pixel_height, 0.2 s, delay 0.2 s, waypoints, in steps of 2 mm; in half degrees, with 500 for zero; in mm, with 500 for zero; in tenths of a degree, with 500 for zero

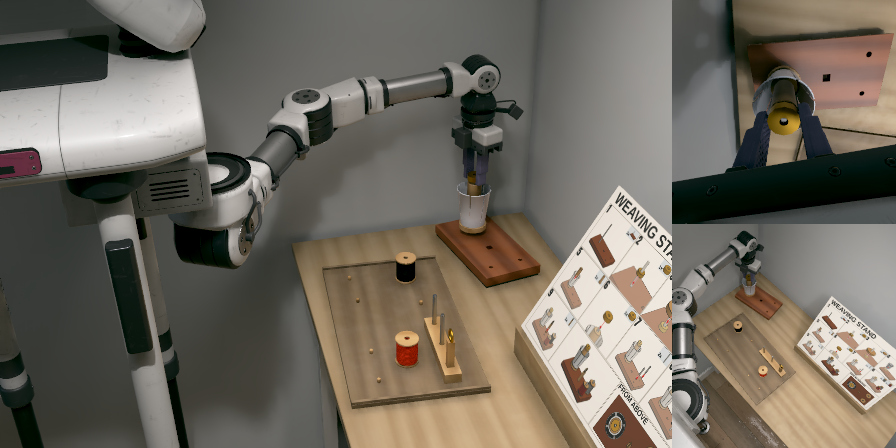R 259 856 1628, 0 100 0, 49 0 -87, 31. Base. Camera 1857, -2 51 86, 100 4 0

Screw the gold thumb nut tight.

R474174502500499500513 B500500500
